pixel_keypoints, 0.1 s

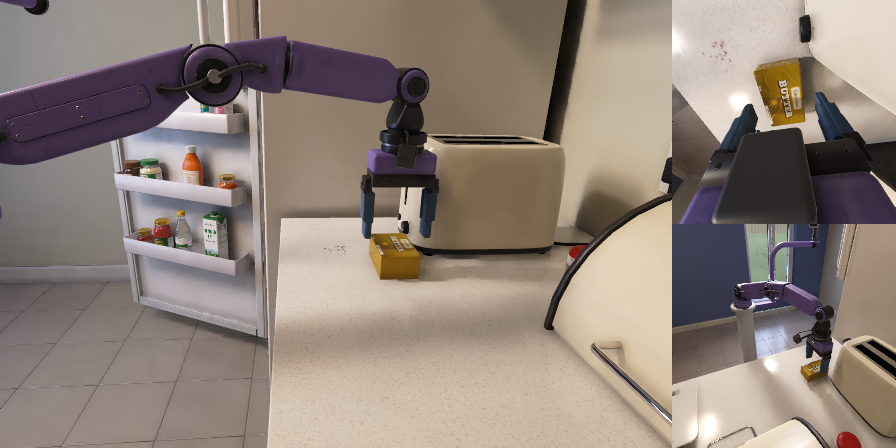R 96 7 693, -3 94 33, 99 -1 11, 84. Camera 300, 3 -94 -33

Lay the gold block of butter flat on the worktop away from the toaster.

R565393497527507497590506497
